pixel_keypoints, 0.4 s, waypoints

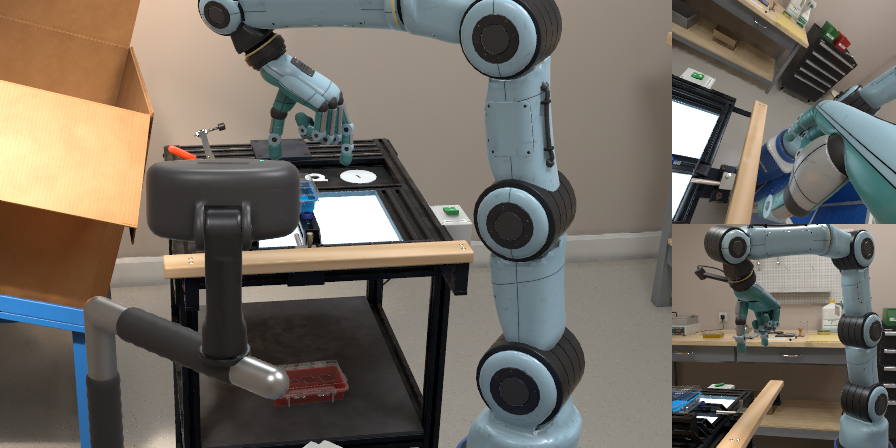R -39 -111 1740, -4 91 41, 99 9 -11, 61, tips 17 1 148, 18 109 149, 8 51 88, -12 48 79, -26 46 70. Camera 1677, 3 -91 -41

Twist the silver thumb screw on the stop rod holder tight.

done
